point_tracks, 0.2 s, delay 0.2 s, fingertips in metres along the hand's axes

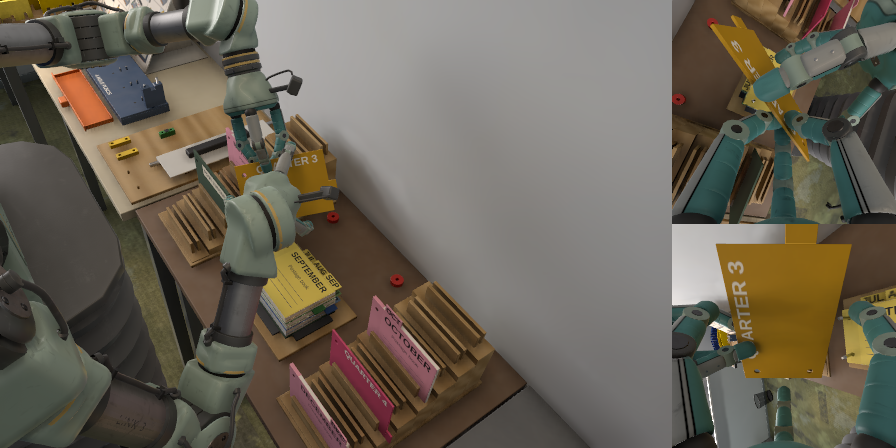R -99 -53 912, -2 -22 97, -32 92 20, 138, tips 0 -77 147, 66 38 146, -67 38 147. L -115 -100 921, 21 94 25, 3 25 -97, 0, tips 0 8 146, 5 -4 146, -5 -4 146. Base. Camera 870, 5 -68 -73
0: (268.0, 204.8, 0.795)
1: (289.7, 145.6, 0.896)
2: (261.2, 234.9, 0.928)
3 thumb: (0.000, -0.077, 0.147)
4 index: (0.066, 0.038, 0.146)
5 middle: (-0.067, 0.038, 0.147)
10: (247.9, 91.1, 0.891)
11: (265.3, 164.2, 0.912)
12: (266.4, 162.4, 0.931)
13 thumb: (0.000, 0.008, 0.146)
14 index: (0.005, -0.004, 0.146)
15 middle: (-0.005, -0.004, 0.146)
base: (0.000, 0.000, 0.000)

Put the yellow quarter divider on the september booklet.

0: (268.6, 202.3, 0.809)
1: (290.1, 144.5, 0.910)
2: (261.7, 233.0, 0.942)
4 index: (0.067, 0.038, 0.146)
10: (247.8, 91.0, 0.891)
11: (264.4, 165.6, 0.896)
12: (267.2, 161.0, 0.946)
13 thumb: (0.000, -0.017, 0.129)
14 index: (-0.024, 0.014, 0.119)
15 middle: (0.023, 0.014, 0.119)
